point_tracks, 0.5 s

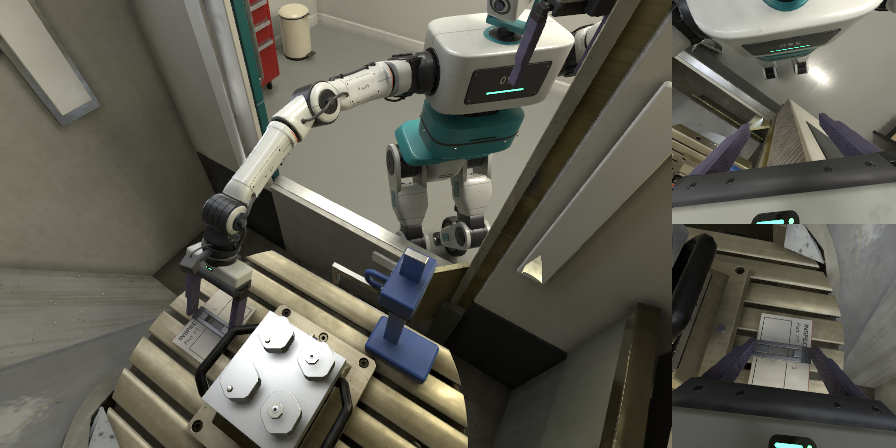R -261 206 738, -25 86 44, -85 -41 33, 105. L 416 -292 683, 2 60 80, 98 -15 9, 128. Camera 732, -2 -60 -80
0: (216.5, 275.5, 0.685)
1: (233.2, 336.3, 0.717)
2: (190.0, 306.4, 0.758)
10: (581.4, 5.5, 0.587)
11: (583.0, 68.7, 0.689)
12: (512.5, 77.5, 0.676)

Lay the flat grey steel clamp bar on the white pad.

0: (216.7, 275.8, 0.686)
1: (237.6, 339.5, 0.714)
2: (186.4, 304.0, 0.763)
10: (581.2, 5.6, 0.587)
11: (582.9, 68.8, 0.689)
12: (512.4, 77.5, 0.676)
